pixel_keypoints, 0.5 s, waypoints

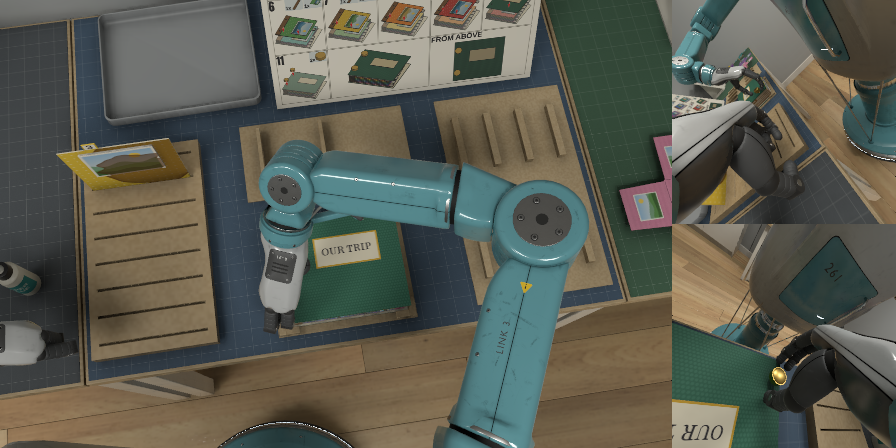R -65 102 930, -1 30 95, -27 92 -29, 43, tips 15 18 124, 24 76 125, 6 75 125. L -387 174 873, 0 30 95, -99 14 -5, 23, tips 16 -20 106, 17 -73 107, 6 -44 74. Base. Camera 979, 0 -30 -95

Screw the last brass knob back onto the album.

R447580501439578499467635502t500499501i500499500m500500500 L163678500189699500225691500t500500500i500500500m500500500
